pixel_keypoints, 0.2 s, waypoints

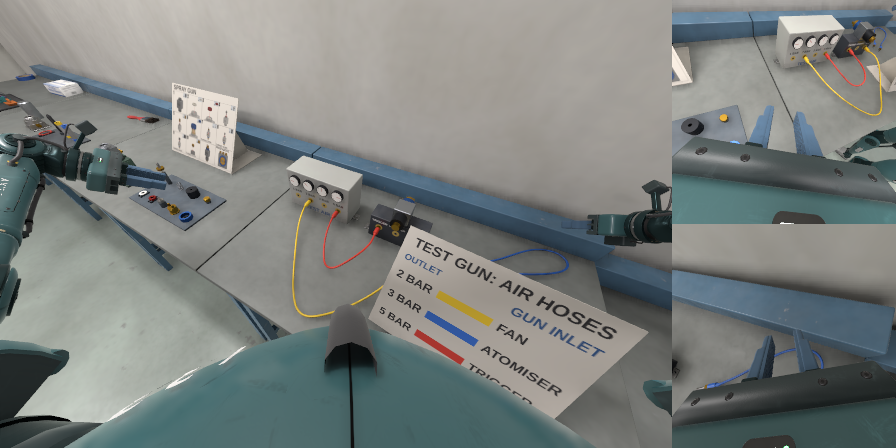R 641 2 603, -5 -2 100, 100 5 5, 28. L -451 -111 574, 70 10 71, 49 65 -57, 29. Base. Head 3 47. Camera 571, 0 -68 -73

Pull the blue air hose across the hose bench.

R793532521730522522749526511 L256415500 B500500500 E500500
